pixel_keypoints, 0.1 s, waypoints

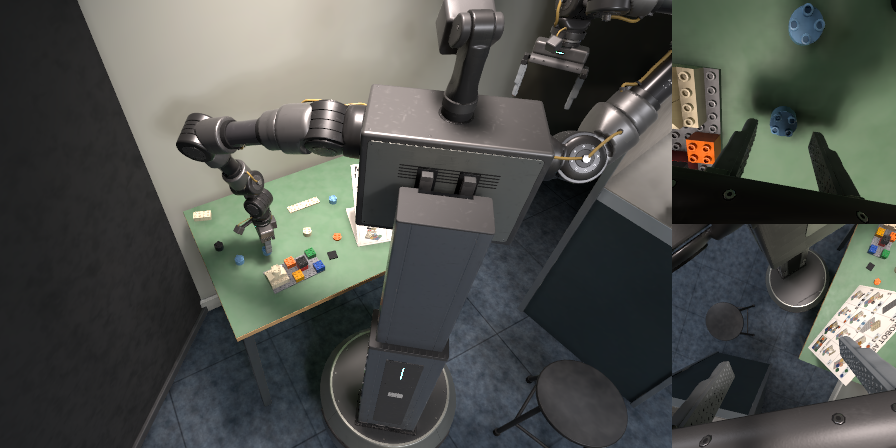R 485 -300 1052, -11 78 61, -89 -35 29, 110. L -246 67 1562, -1 65 76, -41 -69 59, 54. Base. Camera 2022, 1 -65 -76

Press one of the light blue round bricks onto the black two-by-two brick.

R725232500732320500676299499 L426501512427523511434545512 B500500500
